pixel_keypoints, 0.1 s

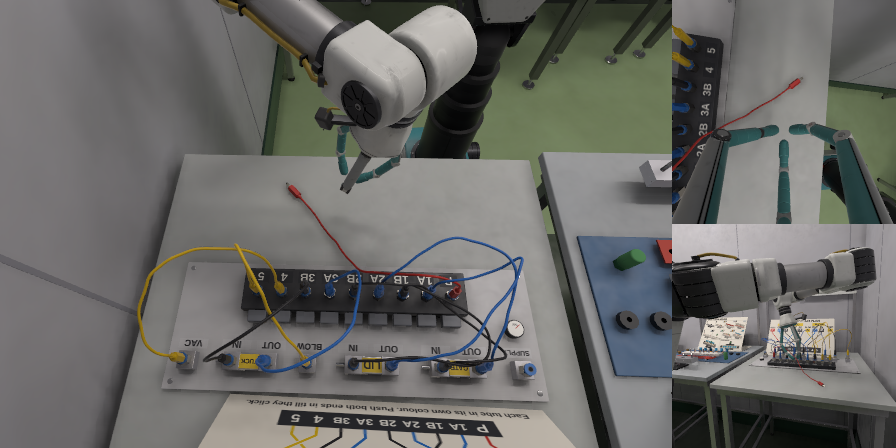R 25 -81 637, -23 30 92, 44 -81 38, 18, tips 0 -16 199, 13 8 199, -13 7 200. Base. Camera 654, -1 -43 -90

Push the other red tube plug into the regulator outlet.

R522399518492444520499422512t500500500i500500500m500501500 B500500500
